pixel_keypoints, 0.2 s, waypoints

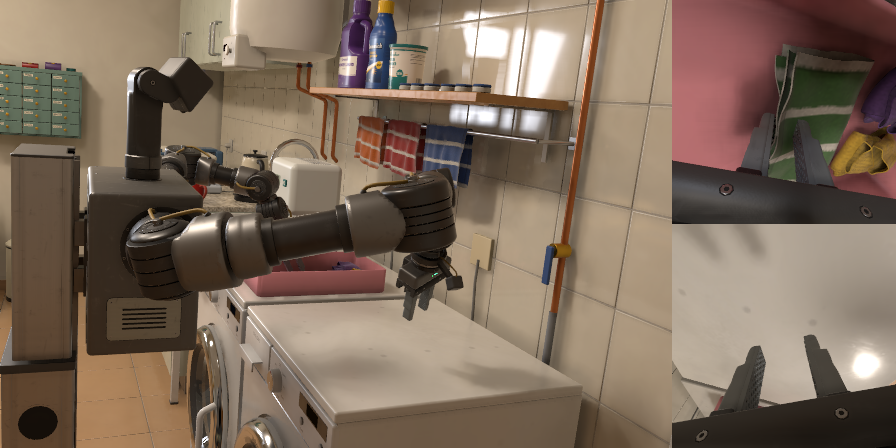R 164 174 1350, -10 82 57, -71 34 -61, 39. L -108 149 1910, 34 88 33, 87 -43 26, 20. Base. Camera 1375, 8 -98 -18

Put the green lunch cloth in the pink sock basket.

R589556500587616500569633500 L451518502469571501451580497 B500500499
